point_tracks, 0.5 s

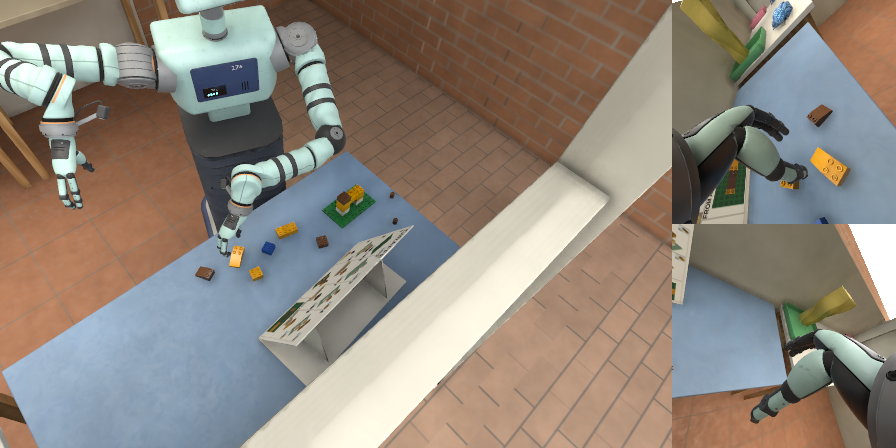R -543 -81 922, -5 55 83, 2 84 -55, 81, tips 13 -10 103, 18 89 104, 3 89 105. L -293 54 1205, -5 54 84, 43 -74 51, 49, tips 12 -9 105, 18 -70 106, 3 -70 105. Camera 1156, 6 -55 -83
0: (55.3, 146.3, 0.822)
1: (89.6, 167.3, 0.949)
2: (75.4, 204.2, 0.894)
3: (0.013, -0.010, 0.103)
4: (0.018, 0.089, 0.104)
5: (0.003, 0.089, 0.105)
10: (223.7, 218.4, 1.104)
11: (237.5, 232.8, 1.222)
12: (223.9, 251.5, 1.187)
13: (0.012, -0.009, 0.105)
14: (0.018, -0.070, 0.106)
15: (0.003, -0.070, 0.105)

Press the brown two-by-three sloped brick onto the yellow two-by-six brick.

0: (55.4, 146.1, 0.822)
1: (89.6, 167.3, 0.950)
2: (75.4, 204.1, 0.894)
10: (191.6, 235.4, 1.085)
11: (207.8, 248.2, 1.203)
12: (194.8, 268.4, 1.167)
13: (0.012, -0.008, 0.104)
14: (0.018, -0.070, 0.105)
